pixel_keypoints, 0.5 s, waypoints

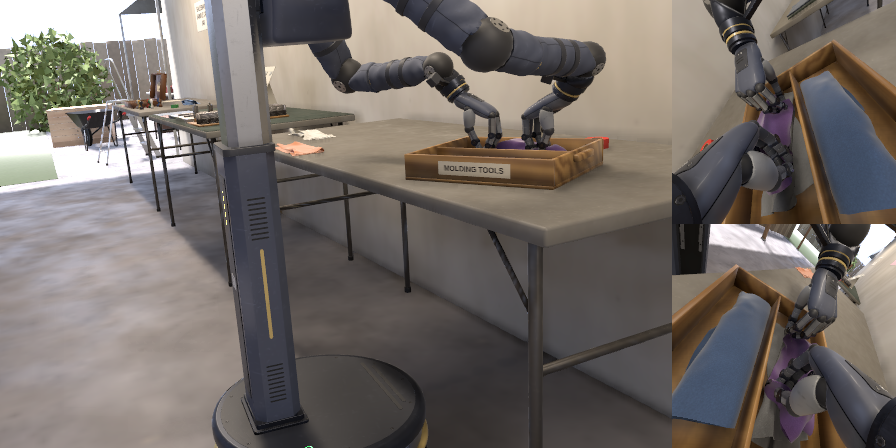R 453 -164 1449, 5 97 24, -58 -17 80, 0, tips 16 41 123, 20 57 125, 4 56 125, -13 50 122, -27 52 109. L 348 -181 1542, 7 97 22, -90 -3 43, 0, tips 15 -44 122, 21 -56 125, 4 -55 124, -13 -52 122, -27 -53 109. Base. Camera 1086, -8 -97 -25

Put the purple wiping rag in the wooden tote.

R701311500701392501697391498t501512495i500491497m501495498r500501500l500500500 L642313500639389499648389499t502490496i500507497m500503499r500500500l500500500 B500500499
